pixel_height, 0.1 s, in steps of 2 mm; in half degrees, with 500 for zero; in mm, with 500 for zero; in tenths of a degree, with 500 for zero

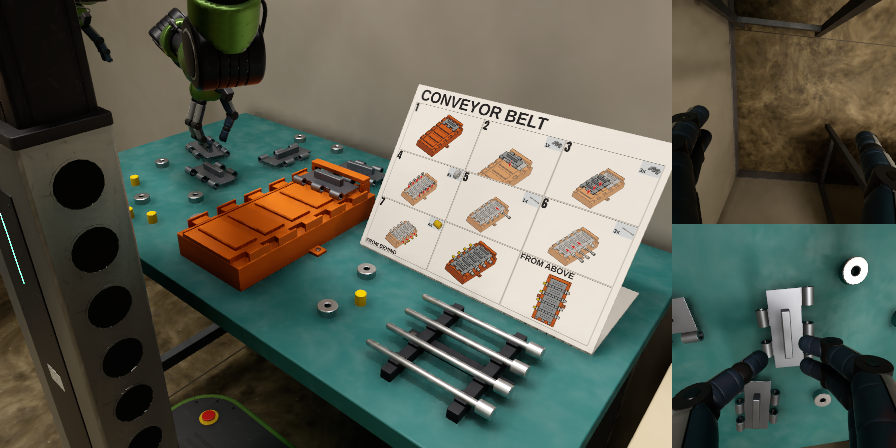R -268 443 1156, -5 100 -1, -72 -4 -69, 27, tips 0 -23 145, 12 21 147, -12 21 147. L -669 355 1477, 0 100 0, -67 0 -75, 126, tips 0 75 145, 12 -74 147, -12 -74 147. Base. Camera 1379, 0 50 87, 100 0 0

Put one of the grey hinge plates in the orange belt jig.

R209139465497501499501t500500500i500500500m500500500 L079060512 B500500500
